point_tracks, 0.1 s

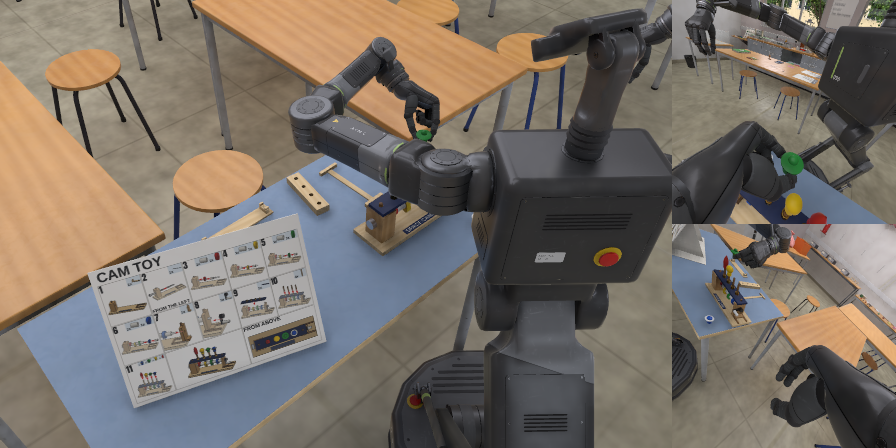R 716 -370 1509, -3 76 65, -93 -26 26, 24, tips 15 27 124, 24 66 126, 6 66 126, -10 40 66, -22 40 60. L 207 -208 1419, 1 100 -3, -100 1 1, 8, tips 16 -30 124, 16 -61 126, 7 -44 67, -10 -42 59, -21 -40 54. Base. Camera 1878, 0 -70 -72
0: (637.4, 29.1, 1.431)
1: (629.7, 77.1, 1.503)
2: (611.1, 73.7, 1.515)
3: (0.015, 0.027, 0.124)
4: (0.024, 0.066, 0.126)
5: (0.006, 0.066, 0.126)
6: (-0.010, 0.040, 0.066)
7: (-0.022, 0.040, 0.060)
10: (422.0, 84.5, 1.423)
11: (416.9, 135.0, 1.420)
12: (428.6, 134.8, 1.419)
13: (0.016, -0.030, 0.124)
14: (0.016, -0.061, 0.126)
15: (0.007, -0.044, 0.067)
16: (-0.010, -0.042, 0.059)
17: (-0.021, -0.040, 0.054)
base: (0.000, 0.000, 0.000)

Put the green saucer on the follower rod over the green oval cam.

0: (637.8, 29.2, 1.430)
1: (630.1, 77.1, 1.503)
2: (611.5, 73.7, 1.514)
4: (0.023, 0.066, 0.126)
10: (422.3, 84.5, 1.422)
11: (418.8, 135.0, 1.419)
12: (427.3, 134.9, 1.418)
13: (0.016, -0.034, 0.123)
14: (0.016, -0.057, 0.125)
15: (0.007, -0.044, 0.066)
base: (0.003, 0.018, -0.054)
